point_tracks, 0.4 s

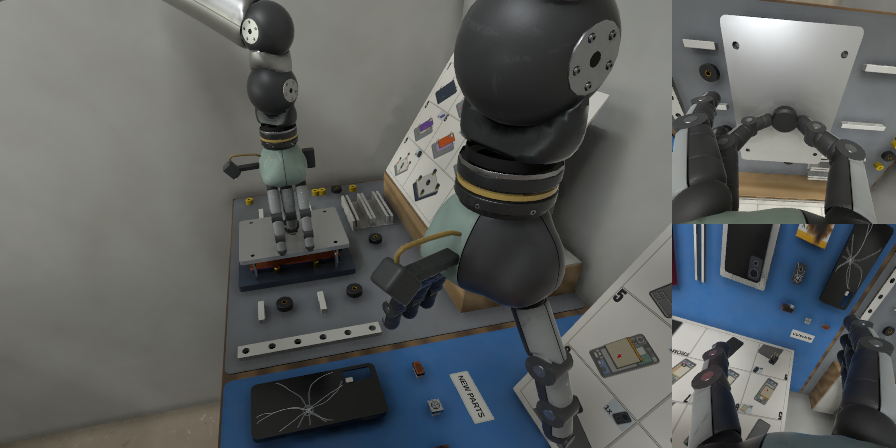R 113 107 331, 5 85 53, -57 -41 71, 126, tips 0 -75 145, 23 74 147, 0 74 147, -23 74 147. L -82 -5 722, 6 85 52, -20 -50 84, 25, tips 0 23 144, 23 -77 145, 0 -19 145, -23 -78 145. Base. Camera 464, -5 -85 -53
0: (494.5, 230.8, 0.268)
1: (555.6, 419.5, 0.279)
2: (409.3, 303.5, 0.384)
3: (0.000, -0.075, 0.145)
4: (0.023, 0.074, 0.147)
5: (0.000, 0.074, 0.147)
6: (-0.023, 0.074, 0.147)
10: (281.3, 158.0, 0.660)
11: (288.6, 214.2, 0.741)
12: (291.1, 226.5, 0.704)
13: (0.000, 0.023, 0.144)
14: (0.023, -0.077, 0.145)
15: (0.000, -0.019, 0.145)
16: (-0.023, -0.078, 0.145)
base: (0.000, 0.000, 0.000)

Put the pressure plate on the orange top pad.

0: (494.4, 231.0, 0.268)
1: (555.5, 419.8, 0.279)
2: (409.1, 303.7, 0.383)
10: (281.2, 158.7, 0.661)
11: (289.0, 216.7, 0.736)
12: (290.6, 224.9, 0.711)
13: (0.000, -0.006, 0.130)
15: (0.000, 0.021, 0.121)
